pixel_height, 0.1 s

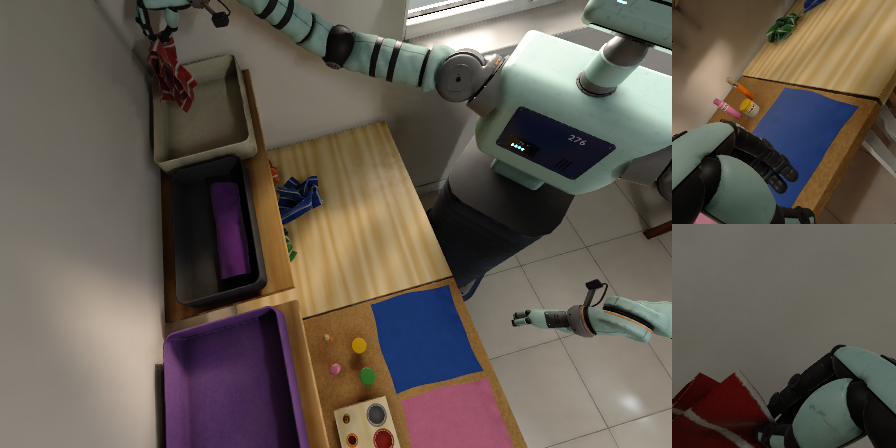R -396 383 587, -58 80 -14, -78 -60 -18, 0, tips 13 27 104, 19 39 104, 3 40 106. L 420 813 77, 0 100 0, 100 0 -2, 24, tips 12 -21 105, 18 -58 106, 3 -58 106. Base. Camera 955, -6 92 40, 100 7 0

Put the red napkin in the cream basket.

R149036566500500499499t500511497i498495498m500496498 L525319142500500500500t500500500i500500500m500501500 B500500500
